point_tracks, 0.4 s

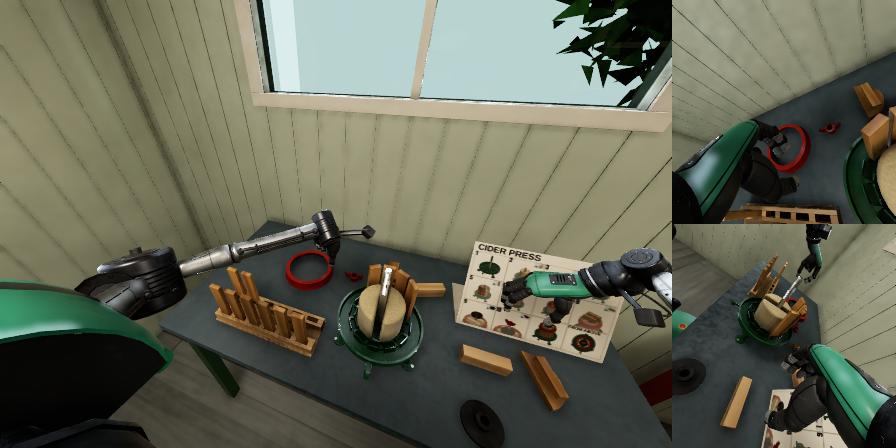R 466 217 555, 0 81 59, -86 -30 41, 65, tips 15 6 124, 21 87 126, 4 87 126, -13 87 122, -27 89 109. L -12 104 714, -2 81 59, 1 59 -81, 35, tips 15 -21 125, 24 -72 125, 6 -72 125, -10 -40 66, -21 -39 59. Base. Camera 772, 0 -81 -58
0: (554.4, 279.3, 0.485)
1: (548.7, 320.4, 0.537)
2: (506.1, 304.3, 0.573)
3: (0.015, 0.006, 0.124)
4: (0.021, 0.087, 0.126)
5: (0.004, 0.087, 0.126)
6: (-0.013, 0.087, 0.122)
7: (-0.027, 0.089, 0.109)
10: (331.4, 225.6, 0.644)
11: (331.1, 262.8, 0.692)
12: (331.1, 250.3, 0.737)
13: (0.015, -0.021, 0.125)
14: (0.024, -0.072, 0.125)
15: (0.006, -0.072, 0.125)
16: (-0.010, -0.040, 0.066)
17: (-0.021, -0.039, 0.059)
base: (0.000, 0.000, 0.000)

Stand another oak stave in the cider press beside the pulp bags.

0: (554.3, 279.2, 0.485)
1: (548.4, 320.3, 0.538)
2: (506.3, 304.3, 0.573)
3: (0.015, 0.006, 0.125)
6: (-0.013, 0.088, 0.122)
7: (-0.027, 0.088, 0.109)
10: (302.0, 224.8, 0.650)
11: (302.9, 261.8, 0.698)
12: (306.3, 249.5, 0.743)
